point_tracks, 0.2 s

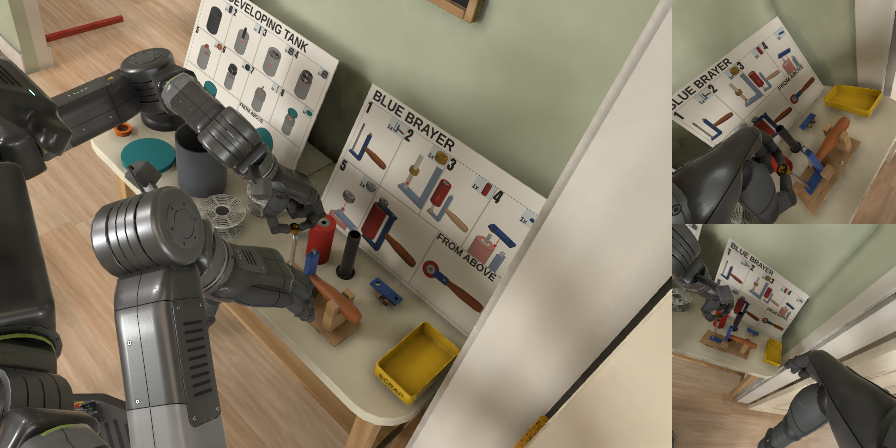R -102 104 687, -14 68 72, 88 -25 41, 96, tips 15 -12 123, 21 106 124, 4 106 125, -13 107 122, -28 104 102. L -72 13 1006, -9 77 63, -92 18 -35, 5, tips 17 -32 106, 18 -60 108, 6 -44 68, -10 -42 60, -21 -40 54. Base. Camera 887, 15 -68 -72
0: (252.8, 244.6, 0.600)
1: (200.6, 326.5, 0.663)
2: (293.0, 296.2, 0.710)
3: (0.015, -0.012, 0.123)
4: (0.021, 0.106, 0.124)
5: (0.004, 0.106, 0.125)
6: (-0.013, 0.107, 0.122)
7: (-0.028, 0.104, 0.102)
10: (296.6, 173.7, 0.930)
11: (286.5, 232.1, 1.002)
12: (300.1, 229.5, 1.010)
13: (0.017, -0.032, 0.106)
14: (0.018, -0.060, 0.108)
15: (0.006, -0.044, 0.068)
16: (-0.010, -0.042, 0.060)
17: (-0.021, -0.040, 0.054)
base: (0.000, 0.000, 0.000)

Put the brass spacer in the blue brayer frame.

0: (252.7, 244.5, 0.600)
1: (200.5, 326.5, 0.663)
2: (293.0, 296.2, 0.710)
10: (297.0, 175.8, 0.934)
11: (287.7, 233.7, 1.007)
12: (299.6, 231.4, 1.014)
13: (0.017, -0.033, 0.106)
14: (0.019, -0.056, 0.106)
17: (-0.021, -0.041, 0.054)
